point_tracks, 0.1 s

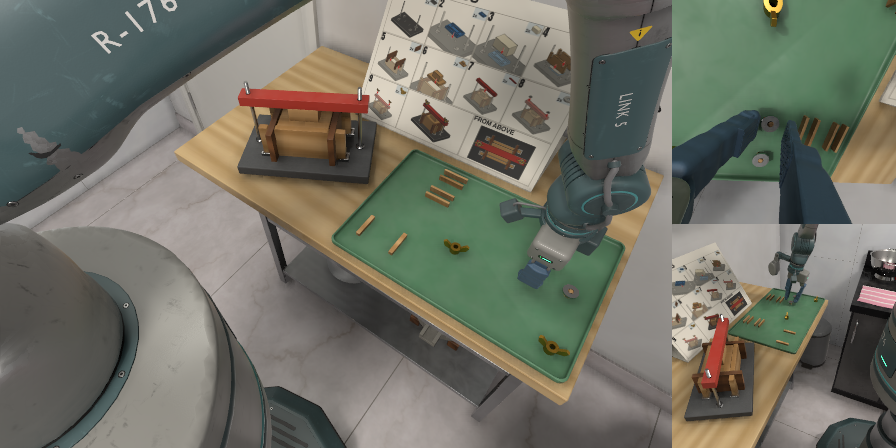R 330 55 655, 19 44 88, 59 -76 26, 31. Camera 1412, -5 -60 -80
0: (563.7, 224.6, 0.550)
1: (533.5, 270.1, 0.648)
2: (548.0, 245.1, 0.661)

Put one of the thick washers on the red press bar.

0: (562.5, 225.9, 0.553)
1: (532.6, 271.0, 0.651)
2: (547.1, 246.1, 0.665)
